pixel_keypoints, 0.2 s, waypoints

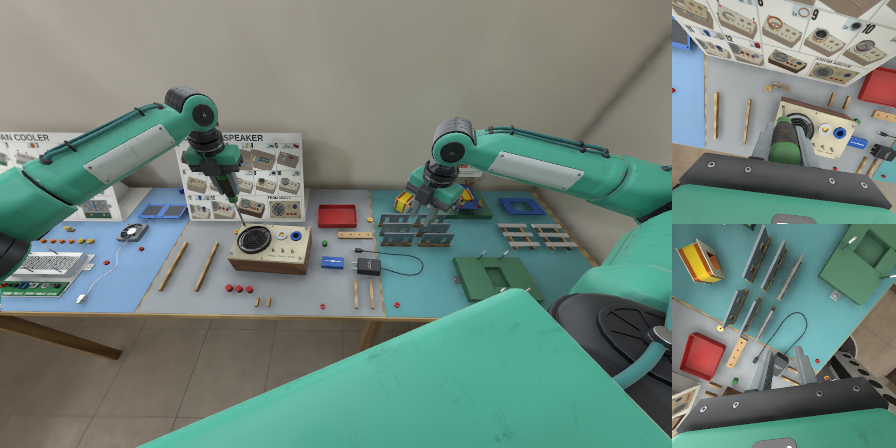R 222 -18 582, 0 66 75, 64 58 -51, 30. L -288 -94 603, -2 64 77, 100 0 3, 29. Base. Head -20 49. Camera 615, 0 -66 -75

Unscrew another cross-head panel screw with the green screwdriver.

R599433500 L375389505397446508389450499 B500500500 E500500
